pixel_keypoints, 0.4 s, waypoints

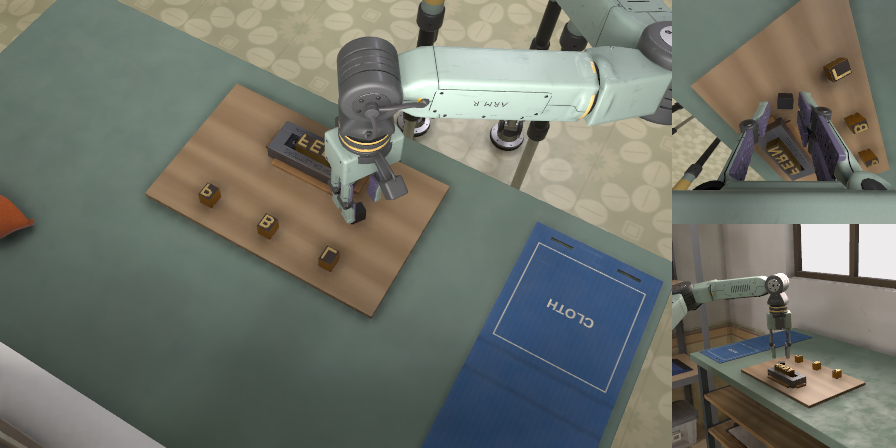R 32 -37 998, -1 48 88, -88 41 -24, 36. Camera 926, 1 -48 -88

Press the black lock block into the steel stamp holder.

R526389508540451506505473507
